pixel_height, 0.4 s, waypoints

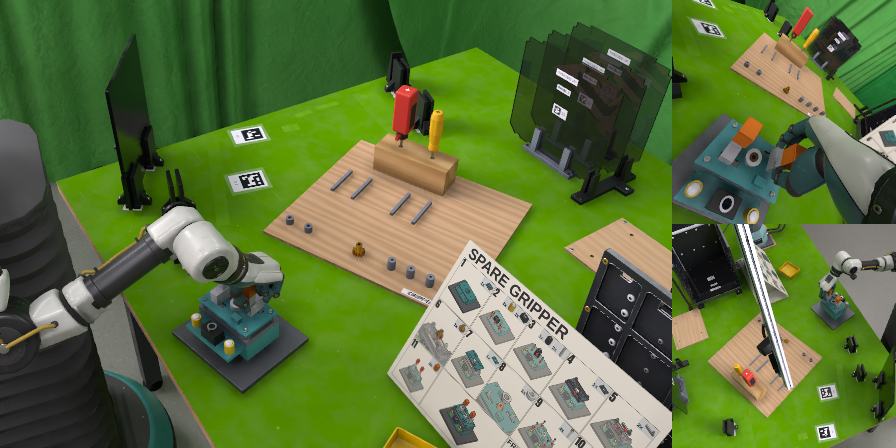R -116 961 893, 0 100 0, 68 0 74, 27, tips 14 25 124, 24 68 125, 7 67 125, -10 43 56, -22 42 51. Base. Camera 1088, 2 66 75, 100 -3 0

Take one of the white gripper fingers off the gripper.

R253299128500500500485t506537484i497479493m499482492r500500500l500500500 B500500500
